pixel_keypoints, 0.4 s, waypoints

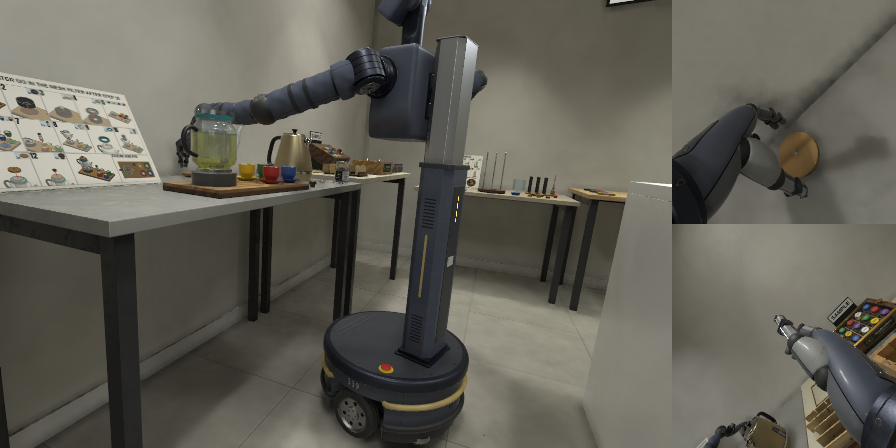R 323 -583 1869, -86 -4 -51, -45 -41 79, 0, tips 64 96 80, 23 80 105, 5 84 111, -13 79 106, -32 68 91. L -568 -232 1453, -7 98 19, 82 16 -55, 94, tips 15 7 124, 24 -101 125, 6 -101 125, -10 -40 66, -21 -39 59. Base. Camera 931, 7 -98 -19

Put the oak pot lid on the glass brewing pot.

R580334500563328500561327500t500500500i500500500m500500500r500499500l500500500 L356374503364422505349418501t500491502i500504501m500504500r500500499l500500499 B500500499
